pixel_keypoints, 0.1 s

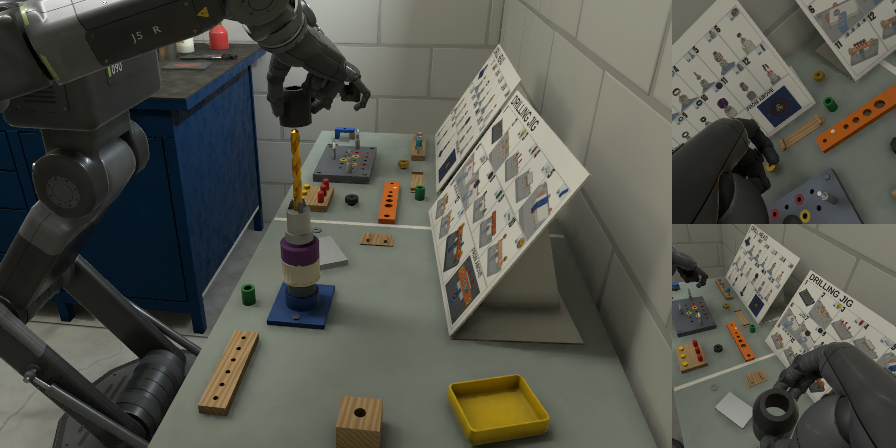R -52 -161 751, -24 61 75, 84 -27 48, 36, tips 14 20 124, 23 72 125, 6 71 125, -10 43 56, -22 42 51. L 15 -258 1286, 1 89 45, -99 -6 13, 33, tips 15 -14 108, 16 -80 109, 6 -44 74, -10 -41 66, -22 -40 60. Base. Camera 1334, -1 -89 -46

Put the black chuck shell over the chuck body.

R479233513446350514472343506t503517496i499491498m500493498r500500500l501499501 L505250500492330500518331500t500500500i500500500m500500500r500500499l500500500 B500500500
